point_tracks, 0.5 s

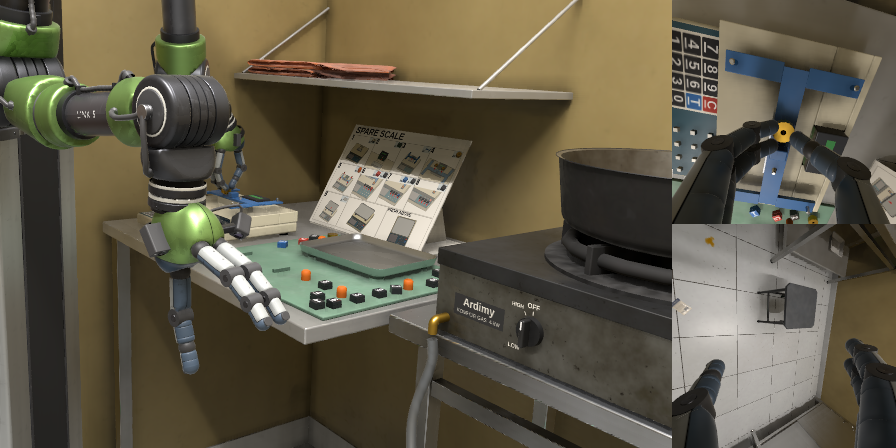R -112 116 732, 41 89 -19, 64 -43 -63, 126, tips 0 -75 146, 12 74 147, -12 74 147. L -280 -104 1856, -6 98 21, 69 -11 72, 11, tips 0 15 145, 12 -14 146, -12 -13 146. Base. Camera 423, 5 -98 -21
0: (182.2, 230.9, 0.755)
1: (188.4, 358.8, 0.779)
2: (267.2, 311.4, 0.686)
3: (0.000, -0.075, 0.146)
4: (0.012, 0.074, 0.147)
5: (-0.012, 0.074, 0.147)
10: (227.6, 136.2, 1.831)
11: (231.1, 182.4, 1.868)
12: (221.4, 183.3, 1.845)
13: (0.000, 0.015, 0.145)
14: (0.012, -0.014, 0.146)
15: (-0.012, -0.013, 0.146)
base: (0.000, 0.000, 0.000)

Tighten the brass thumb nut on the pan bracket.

0: (181.8, 230.6, 0.755)
1: (188.1, 358.5, 0.779)
2: (266.9, 310.9, 0.686)
10: (226.9, 136.9, 1.829)
11: (229.3, 184.0, 1.850)
12: (223.2, 183.0, 1.860)
13: (0.000, 0.009, 0.142)
14: (0.012, -0.007, 0.144)
15: (-0.012, -0.008, 0.144)
